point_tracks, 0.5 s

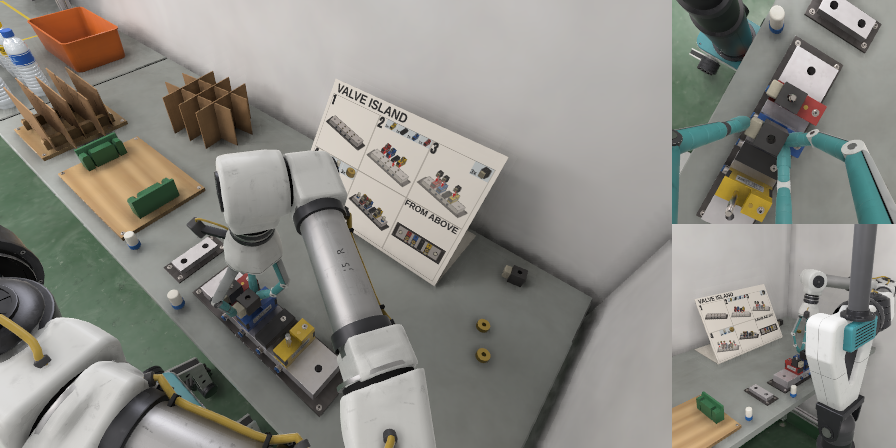R -143 122 670, -16 57 81, 66 -55 51, 29, tips 0 -49 200, 6 3 200, -6 3 200. Base. Camera 696, 2 -66 -75
0: (252.8, 258.5, 0.573)
1: (243.4, 300.6, 0.658)
2: (264.6, 282.9, 0.683)
3: (0.000, -0.049, 0.200)
4: (0.006, 0.003, 0.200)
5: (-0.006, 0.003, 0.200)
base: (0.000, 0.000, 0.000)

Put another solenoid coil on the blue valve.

0: (253.5, 263.0, 0.582)
1: (247.4, 301.2, 0.671)
2: (261.9, 289.0, 0.688)
3: (0.000, -0.036, 0.199)
4: (0.002, -0.006, 0.197)
5: (-0.002, -0.006, 0.197)
